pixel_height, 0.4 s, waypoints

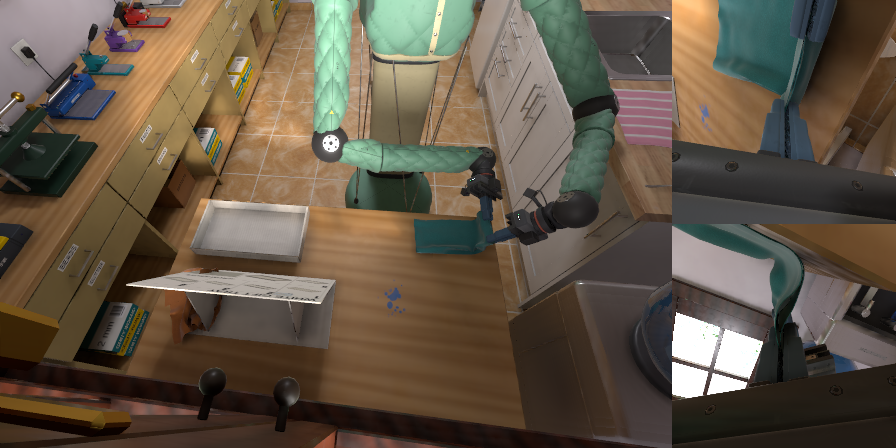R 415 800 508, -11 11 -99, 81 58 -3, 2. L 407 798 430, -61 79 7, 78 62 -8, 2. Base. Camera 868, -4 85 53, 100 5 0

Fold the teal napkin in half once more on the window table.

R481212085497503469498 L485235089497500470498 B500500500
